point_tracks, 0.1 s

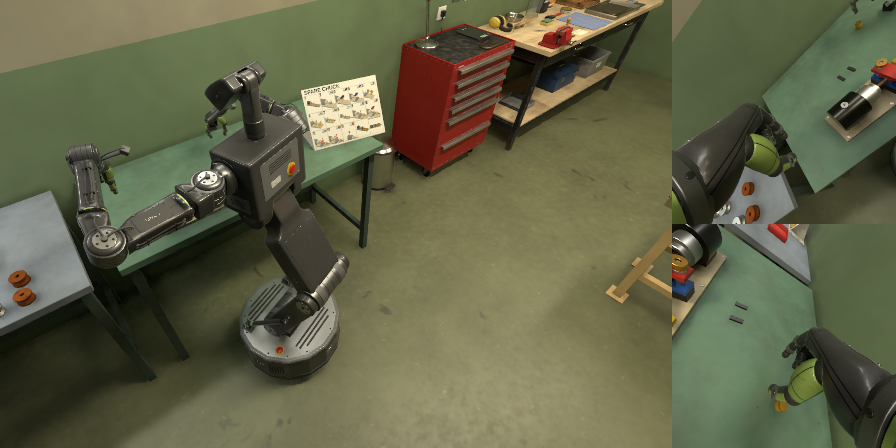R -559 -423 1808, 0 72 70, -93 26 -26, 32, tips 15 14 125, 15 79 125, 7 44 74, -10 40 66, -21 39 59. L -745 -125 1285, 0 70 71, 49 62 -61, 13, tips 15 -27 124, 15 -67 125, 6 -43 74, -10 -40 66, -21 -39 59. Base. Camera 1980, 0 -71 -71
0: (210.9, 109.8, 1.724)
1: (222.2, 132.2, 1.815)
2: (211.0, 134.4, 1.801)
3: (0.015, 0.014, 0.125)
4: (0.015, 0.079, 0.125)
5: (0.007, 0.044, 0.074)
6: (-0.010, 0.040, 0.066)
7: (-0.021, 0.039, 0.059)
10: (97.1, 156.3, 1.199)
11: (113.6, 188.7, 1.275)
12: (112.2, 183.1, 1.295)
13: (0.015, -0.027, 0.124)
14: (0.015, -0.067, 0.125)
15: (0.006, -0.043, 0.074)
16: (-0.010, -0.040, 0.066)
17: (-0.021, -0.039, 0.059)
base: (0.000, 0.000, 0.000)

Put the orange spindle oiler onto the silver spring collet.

0: (213.3, 111.7, 1.774)
1: (224.2, 133.3, 1.866)
2: (213.3, 135.5, 1.851)
5: (0.007, 0.044, 0.075)
6: (-0.010, 0.040, 0.067)
7: (-0.021, 0.040, 0.060)
10: (97.1, 156.3, 1.200)
11: (113.5, 188.6, 1.275)
12: (112.2, 183.1, 1.295)
14: (0.015, -0.067, 0.126)
16: (-0.010, -0.041, 0.065)
